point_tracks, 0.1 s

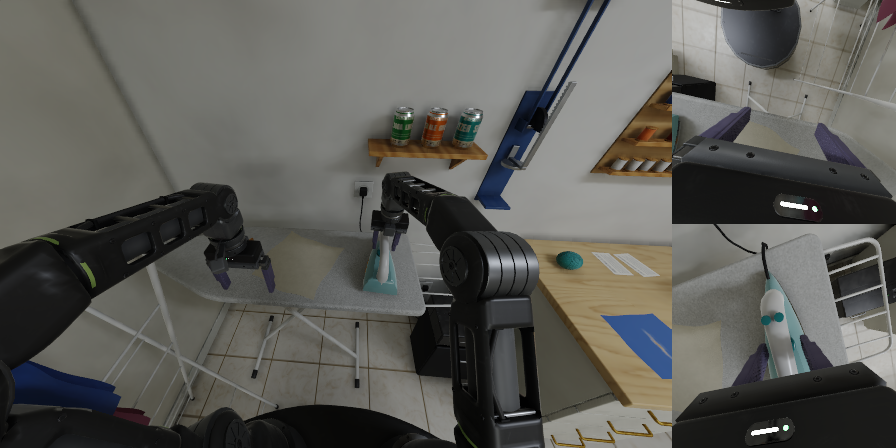R 170 76 792, 2 69 72, 99 11 -13, 55. L -228 159 584, 0 76 64, -100 -5 6, 110. Camera 1560, 0 -76 -65
0: (388.3, 220.7, 0.705)
1: (372.3, 243.3, 0.796)
2: (393.8, 245.9, 0.787)
10: (234.4, 252.5, 0.507)
11: (223.6, 282.2, 0.588)
12: (272.1, 285.4, 0.580)

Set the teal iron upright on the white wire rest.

0: (388.5, 220.6, 0.705)
1: (378.2, 243.9, 0.794)
2: (388.2, 245.1, 0.789)
10: (234.4, 252.5, 0.507)
11: (223.6, 282.1, 0.588)
12: (272.1, 285.4, 0.581)
